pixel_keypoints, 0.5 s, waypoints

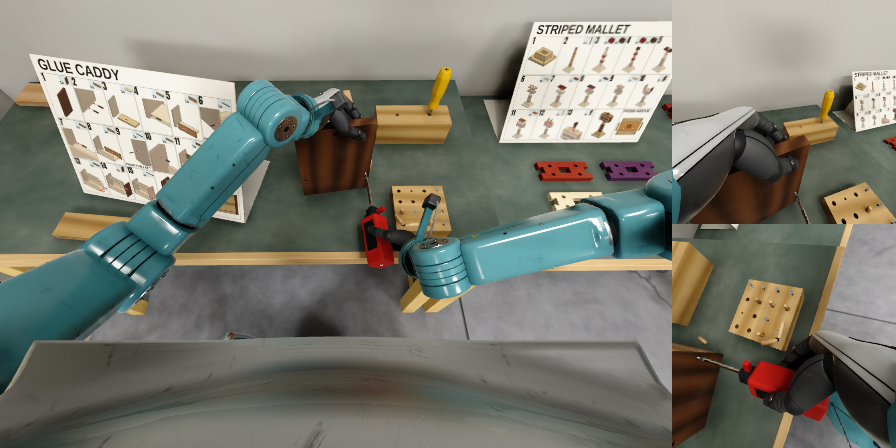R 94 21 612, -64 -27 72, 67 28 69, 36, tips 16 19 124, 20 70 126, 4 71 125. L 46 -183 576, 67 34 66, 4 87 -49, 11, tips 17 -36 124, 20 -62 125, 4 -61 125. Base. Head 0 62. Camera 1410, 0 -47 -88

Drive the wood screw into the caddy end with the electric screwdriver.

R581534462535507516551511483t507535489i499477493m500487496 L480311515523374517522363508t504457474i499530485m502517492 B500500500
